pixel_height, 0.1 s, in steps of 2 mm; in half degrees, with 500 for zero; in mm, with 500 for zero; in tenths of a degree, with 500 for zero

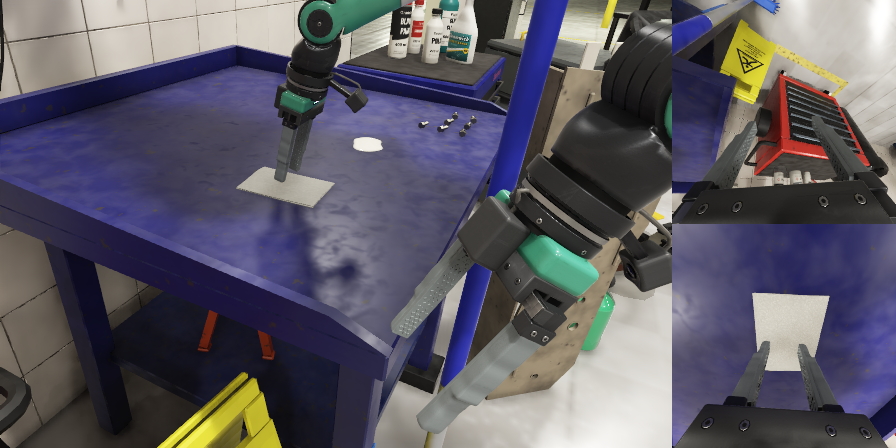R -60 332 732, -19 98 8, -41 0 -91, 40. L 81 272 256, -48 88 -5, 10 0 -99, 80. Base. Camera 1224, 3 51 86, 100 -6 0

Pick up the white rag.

R289169445500501499500 L419363476500500500500
